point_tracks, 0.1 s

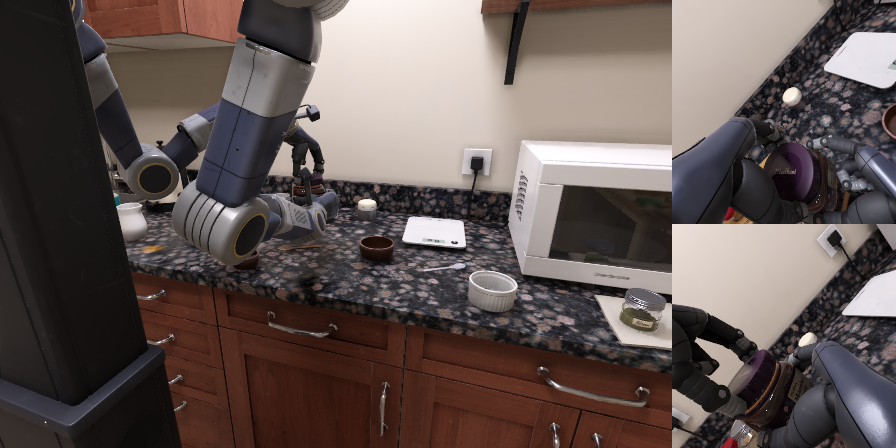R -69 -72 970, -50 -21 84, 87 -18 47, 70, tips 16 3 124, 24 88 126, 6 88 125, -10 41 57, -21 40 52. L -76 -124 956, -1 94 35, -54 29 -79, 68, tips 15 -8 125, 24 -91 125, 6 -91 125, -10 -43 55, -22 -42 51. Base. Camera 409, -1 -94 -35
0: (331.3, 203.3, 0.869)
1: (293.9, 198.6, 0.949)
2: (324.2, 193.7, 0.991)
3: (0.016, 0.003, 0.124)
4: (0.024, 0.088, 0.126)
5: (0.006, 0.088, 0.125)
6: (-0.010, 0.041, 0.057)
7: (-0.021, 0.040, 0.052)
10: (305.3, 129.3, 0.914)
11: (296.0, 179.3, 0.922)
12: (316.0, 173.0, 0.991)
13: (0.015, -0.008, 0.125)
14: (0.024, -0.091, 0.125)
15: (0.006, -0.091, 0.125)
16: (-0.010, -0.043, 0.055)
17: (-0.022, -0.042, 0.051)
base: (0.000, 0.000, 0.000)

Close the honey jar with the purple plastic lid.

0: (331.5, 203.3, 0.870)
1: (296.5, 198.1, 0.953)
2: (321.9, 193.9, 0.988)
3: (0.018, 0.043, 0.118)
4: (0.023, 0.069, 0.125)
5: (0.006, 0.070, 0.122)
6: (-0.011, 0.042, 0.056)
10: (305.4, 129.1, 0.916)
11: (293.9, 177.4, 0.939)
12: (318.6, 174.3, 0.975)
13: (0.017, -0.046, 0.117)
14: (0.022, -0.069, 0.124)
15: (0.006, -0.073, 0.122)
17: (-0.021, -0.041, 0.052)
